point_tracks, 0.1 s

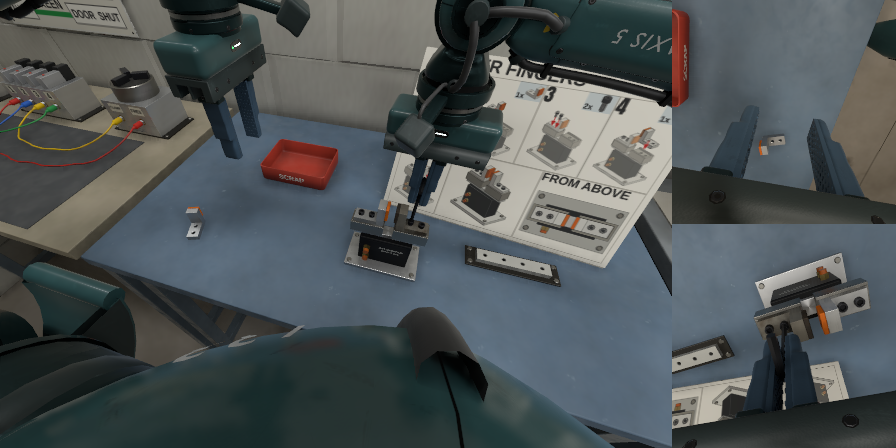R 115 -41 370, 1 64 77, -92 -29 25, 5. L -122 -113 351, 0 65 76, -29 73 -62, 42. Base. Head 17 50. Camera 1280, 0 -64 -76
0: (445.5, 108.9, 0.278)
1: (427.7, 195.5, 0.367)
2: (409.8, 190.8, 0.373)
10: (209.0, 25.8, 0.259)
11: (228.9, 149.7, 0.332)
12: (253.0, 124.8, 0.370)
base: (0.000, 0.000, 0.000)
head: (0.297, 0.870)

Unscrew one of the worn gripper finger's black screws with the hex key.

0: (446.8, 110.3, 0.280)
1: (426.1, 193.5, 0.372)
2: (412.1, 194.7, 0.371)
10: (209.5, 25.7, 0.260)
11: (229.2, 149.6, 0.332)
12: (253.3, 124.6, 0.370)
